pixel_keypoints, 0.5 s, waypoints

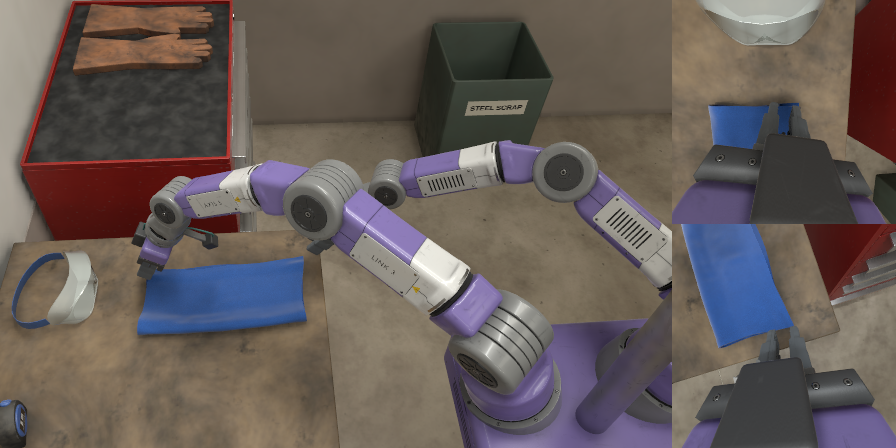R -41 38 1269, -61 49 62, 5 -76 65, 18. L -371 85 1235, -44 55 71, 11 -75 65, 18. Camera 1974, 5 -65 -76

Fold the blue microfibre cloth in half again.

R603420487560462505569445503 L316519449324541471297569463
